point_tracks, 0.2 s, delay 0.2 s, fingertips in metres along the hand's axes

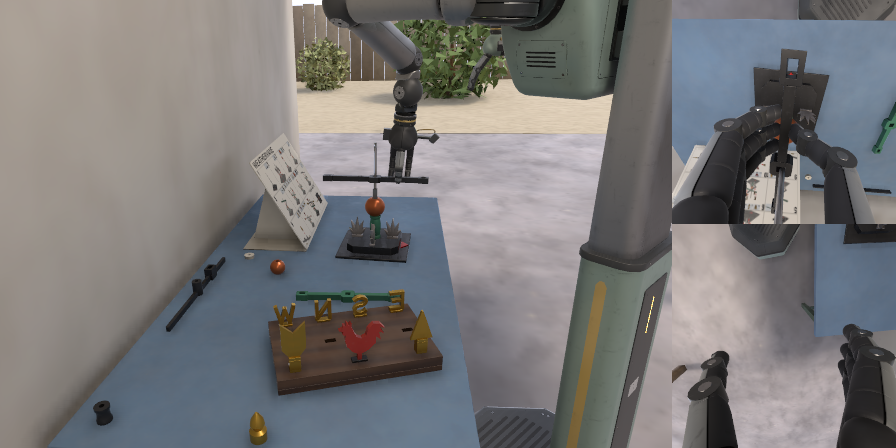R 493 -431 1561, 3 93 36, -99 -3 15, 126, tips 0 -75 145, 23 74 147, 0 74 147, -23 74 147. L 175 -134 1411, -5 90 43, -19 41 -89, 5, tips 0 13 144, 23 -10 146, 0 -10 147, -23 -10 146. Base. Camera 609, -2 -93 -36
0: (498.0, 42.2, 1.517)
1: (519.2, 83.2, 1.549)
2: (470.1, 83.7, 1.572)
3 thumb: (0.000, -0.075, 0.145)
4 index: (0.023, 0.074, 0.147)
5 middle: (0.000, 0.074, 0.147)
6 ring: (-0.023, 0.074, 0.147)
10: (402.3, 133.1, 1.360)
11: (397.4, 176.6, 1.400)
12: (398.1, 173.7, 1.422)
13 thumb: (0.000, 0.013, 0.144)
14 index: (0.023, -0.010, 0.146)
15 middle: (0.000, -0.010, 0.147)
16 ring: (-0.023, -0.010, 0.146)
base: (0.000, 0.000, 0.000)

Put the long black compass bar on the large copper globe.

0: (497.9, 42.1, 1.517)
1: (519.1, 83.1, 1.549)
2: (470.1, 83.6, 1.572)
10: (402.1, 137.5, 1.364)
11: (397.2, 180.5, 1.407)
12: (397.7, 178.1, 1.424)
13 thumb: (0.000, -0.007, 0.134)
14 index: (0.023, 0.001, 0.141)
15 middle: (0.000, 0.003, 0.141)
16 ring: (-0.023, 0.004, 0.140)
